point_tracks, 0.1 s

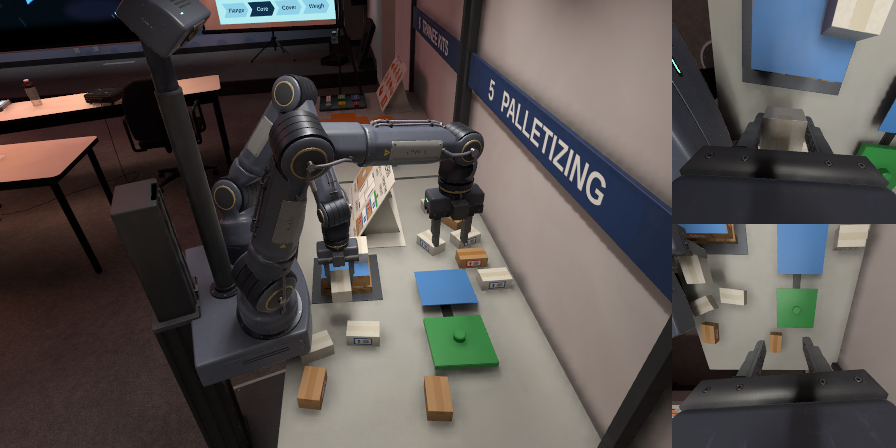R 250 31 910, 7 82 56, 99 -12 5, 53. L 12 153 1181, 8 82 56, 99 -10 1, 54. Base. Camera 919, -7 -82 -57
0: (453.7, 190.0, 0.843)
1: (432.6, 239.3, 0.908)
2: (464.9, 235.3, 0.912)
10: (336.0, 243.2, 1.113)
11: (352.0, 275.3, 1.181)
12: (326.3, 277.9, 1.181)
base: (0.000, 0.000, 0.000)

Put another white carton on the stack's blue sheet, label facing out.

0: (453.5, 189.8, 0.843)
1: (432.5, 239.1, 0.909)
2: (464.8, 235.2, 0.912)
10: (331.2, 229.9, 1.151)
11: (345.3, 262.1, 1.218)
12: (323.7, 264.1, 1.218)
